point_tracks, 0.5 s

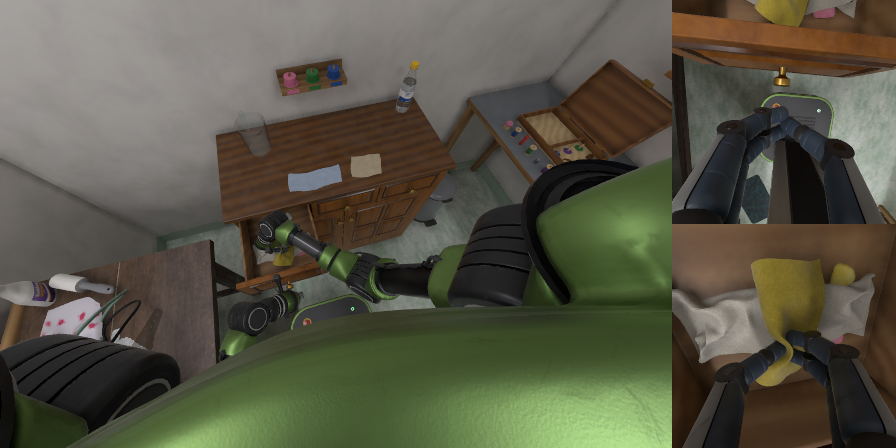R -231 105 923, 15 37 92, 95 -31 -3, 0, tips 0 -5 145, 12 10 146, -12 9 146. L -156 250 767, -6 19 98, 96 -25 11, 0, tips 0 5 144, 12 -4 146, -12 -3 146. Base. Camera 931, 0 -42 -91
0: (266.4, 239.8, 0.813)
1: (276.8, 249.3, 0.923)
2: (281.3, 247.8, 0.923)
3: (0.000, -0.005, 0.145)
4: (0.012, 0.010, 0.146)
5: (-0.012, 0.009, 0.146)
10: (283.6, 301.5, 0.649)
11: (292.2, 295.3, 0.768)
12: (286.4, 297.0, 0.766)
13: (0.000, 0.005, 0.144)
14: (0.012, -0.004, 0.146)
15: (-0.012, -0.003, 0.146)
base: (0.000, 0.000, 0.000)

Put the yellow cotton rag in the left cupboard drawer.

0: (265.2, 242.2, 0.827)
1: (269.8, 252.8, 0.937)
2: (282.5, 249.0, 0.938)
3: (0.000, -0.028, 0.145)
4: (0.012, 0.027, 0.146)
5: (-0.012, 0.027, 0.146)
10: (283.7, 301.6, 0.649)
11: (292.3, 295.4, 0.768)
12: (286.5, 297.0, 0.766)
14: (0.012, -0.003, 0.146)
